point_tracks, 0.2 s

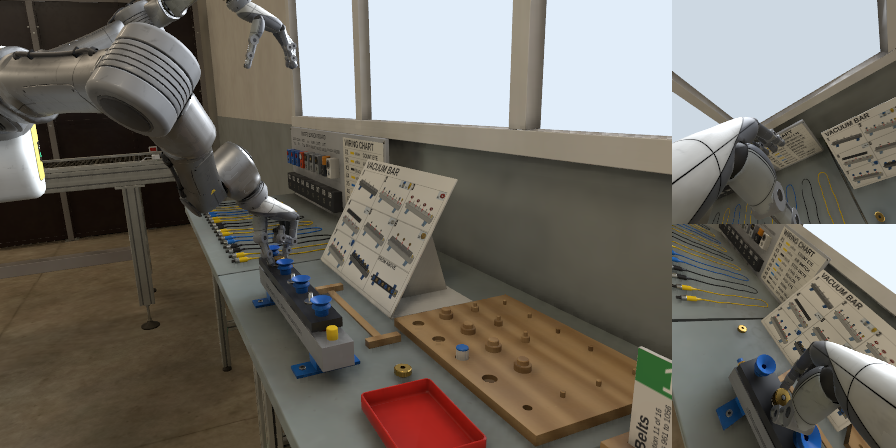R -123 71 1067, 6 97 23, 66 -21 72, 11, tips 16 33 134, 16 71 135, 7 48 68, -11 46 61. L -163 -405 1277, 4 97 24, -84 17 -51, 104, tips 9 10 133, 25 -112 135, 6 -113 135, -11 -113 131. Camera 415, -5 -97 -24
0: (271.5, 200.6, 1.040)
1: (270.9, 258.5, 1.056)
2: (281.8, 254.7, 1.079)
3: (0.016, 0.033, 0.134)
4: (0.016, 0.071, 0.135)
5: (0.007, 0.048, 0.068)
6: (-0.011, 0.046, 0.061)
10: (266.5, 10.9, 1.248)
11: (247.4, 62.0, 1.245)
12: (292.0, 61.8, 1.309)
13: (0.009, 0.010, 0.133)
14: (0.025, -0.112, 0.135)
15: (0.006, -0.113, 0.135)
16: (-0.011, -0.113, 0.131)

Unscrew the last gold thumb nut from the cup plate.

0: (272.2, 200.2, 1.039)
1: (273.9, 257.5, 1.059)
2: (278.9, 254.7, 1.077)
3: (0.017, 0.043, 0.131)
4: (0.018, 0.060, 0.132)
6: (-0.011, 0.046, 0.060)
10: (266.5, 10.9, 1.248)
11: (247.4, 62.0, 1.246)
12: (292.0, 61.8, 1.309)
